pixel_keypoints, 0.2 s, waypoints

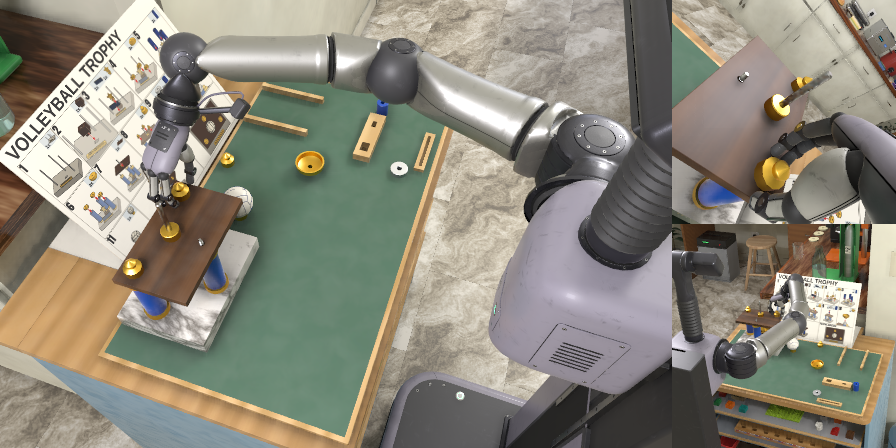R -241 -54 872, 1 56 83, -49 72 -49, 35, tips 12 15 104, 20 63 106, 6 63 105, -8 34 55. Base. Camera 866, -1 -56 -83

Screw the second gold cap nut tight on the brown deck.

R324366500354430499334464501t500503500i500497500m500498500r500500500 B500500500
